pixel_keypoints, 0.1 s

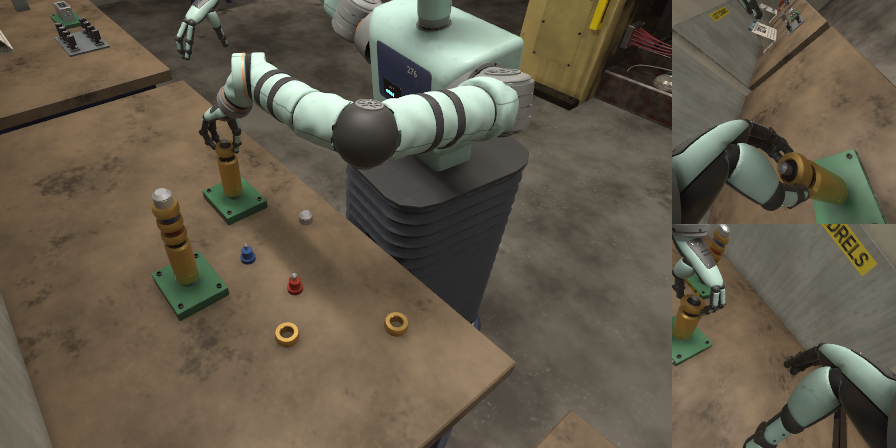R -293 -393 1064, 0 73 68, -75 45 -48, 81, tips 13 -10 103, 18 89 104, 3 89 105. L -229 -163 983, 1 73 68, 91 28 -32, 35, tips 13 -15 104, 20 -63 105, 5 -64 105. Base. Camera 705, 0 -73 -68

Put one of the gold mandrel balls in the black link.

R359154500 L379305502398387504381381500t502476494i498511498m500511497 B500500500
